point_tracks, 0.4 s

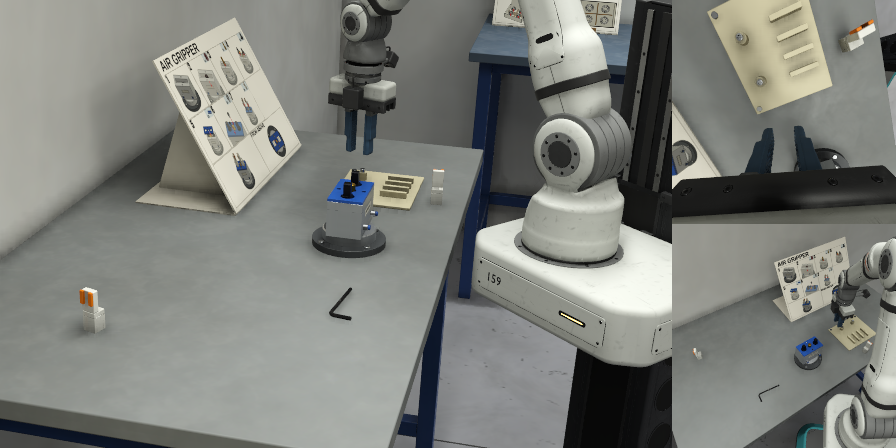R 42 -140 1856, -4 93 37, 87 21 -44, 24. Base. Camera 681, 4 -93 -37
0: (361.9, 79.1, 1.812)
1: (347.9, 142.6, 1.866)
2: (369.4, 147.0, 1.846)
base: (0.000, 0.000, 0.000)

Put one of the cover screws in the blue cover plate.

0: (365.3, 77.3, 1.911)
1: (353.3, 137.1, 1.969)
2: (371.4, 142.1, 1.943)
